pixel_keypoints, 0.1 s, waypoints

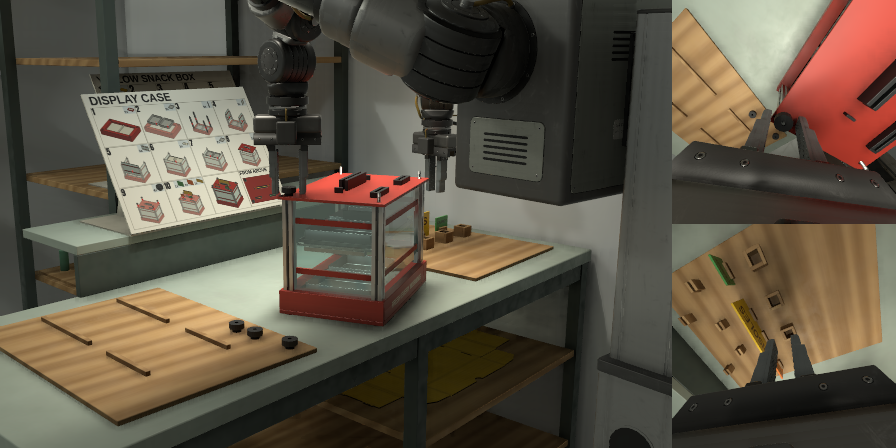R 226 -86 1781, 0 98 22, 62 17 -76, 20. L -79 -63 1324, 0 98 22, 100 0 -2, 35. Base. Camera 454, 0 -98 -22

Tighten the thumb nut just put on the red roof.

R599364500 L451337500469443500434443500 B500500500
